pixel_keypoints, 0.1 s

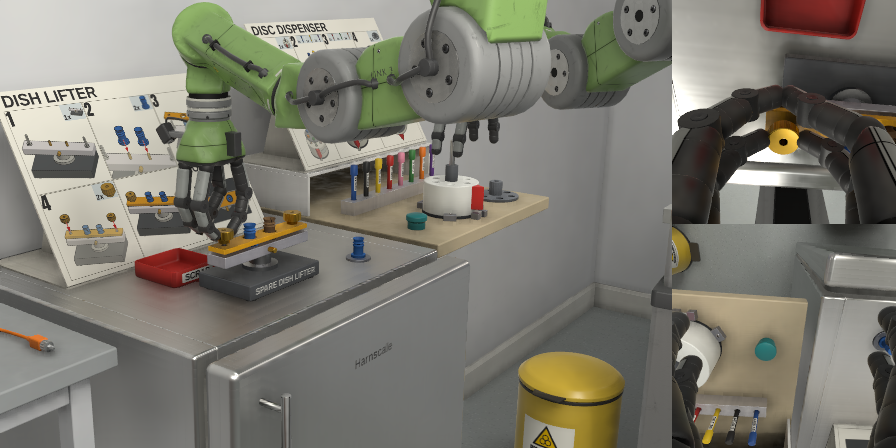R 214 -136 1438, -1 96 27, -53 22 -82, 126, tips 18 -74 147, 18 74 147, -18 74 147, -18 -74 147. L -169 3 1206, 0 96 27, 55 -22 81, 0, tips 18 3 146, 18 -7 146, -18 -18 146, -18 18 146. Base. Camera 422, 1 -96 -27

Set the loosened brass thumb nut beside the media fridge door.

R632265500646366500610385500 L371373495378499498371506492t500484491i500524486m500525488r500474488 B500500500
